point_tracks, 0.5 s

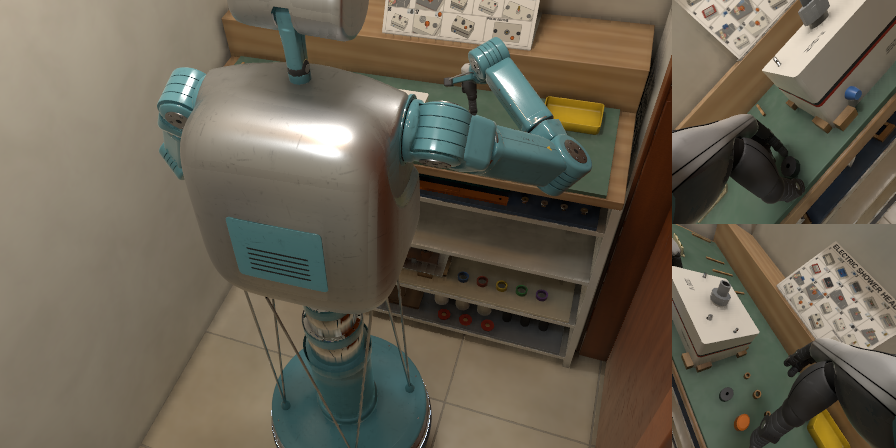R 325 -295 1567, 11 66 74, -1 -75 66, 92, tips 15 -9 124, 20 103 125, 4 92 126. L -52 -257 1786, 11 66 75, -48 69 -54, 25, tips 15 -19 124, 15 -74 125, 6 -44 74. Base. Camera 1984, -10 -66 -74
0: (471.5, 59.3, 1.478)
1: (472.6, 115.9, 1.530)
2: (465.6, 87.2, 1.604)
3: (0.015, -0.009, 0.124)
4: (0.020, 0.103, 0.125)
5: (0.004, 0.092, 0.126)
10: (310.4, 94.9, 1.697)
11: (312.2, 134.9, 1.774)
12: (320.2, 125.0, 1.798)
13: (0.015, -0.019, 0.124)
14: (0.015, -0.074, 0.125)
15: (0.006, -0.044, 0.074)
base: (0.000, 0.000, 0.000)

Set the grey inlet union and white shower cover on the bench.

0: (465.6, 56.8, 1.480)
1: (466.6, 112.7, 1.534)
2: (460.5, 85.5, 1.604)
3: (0.015, -0.002, 0.124)
4: (0.021, 0.094, 0.125)
5: (0.004, 0.094, 0.125)
10: (309.5, 91.8, 1.690)
11: (311.4, 132.0, 1.767)
12: (319.4, 122.1, 1.791)
